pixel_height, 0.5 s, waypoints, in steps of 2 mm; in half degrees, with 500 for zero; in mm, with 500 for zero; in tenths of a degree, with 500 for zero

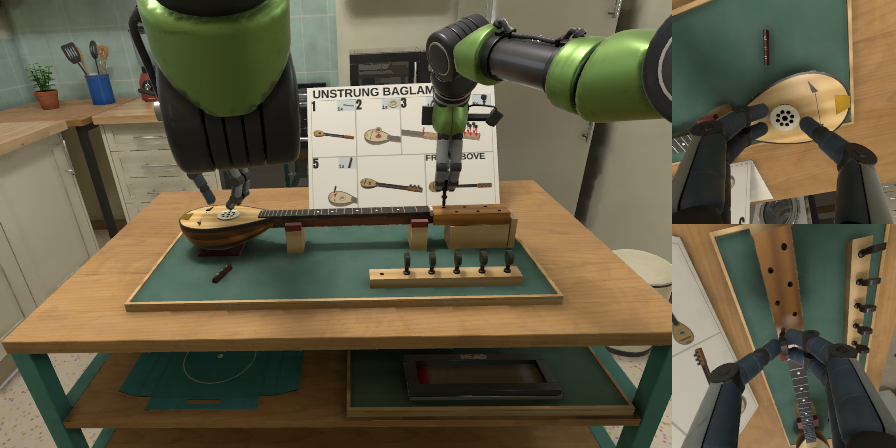R 184 275 724, -1 100 -5, -13 -5 -99, 3, tips 0 -10 145, 12 10 147, -12 11 146. L -219 284 711, 0 100 0, -92 0 39, 34, tips 0 26 145, 12 -25 146, -12 -25 147. Base. Camera 1289, -2 44 90, 100 5 0

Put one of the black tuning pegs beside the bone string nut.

R444182505500500500497t500507497i500495498m500494498 L221197502500500500499t500500500i500500500m500500500 B500500500
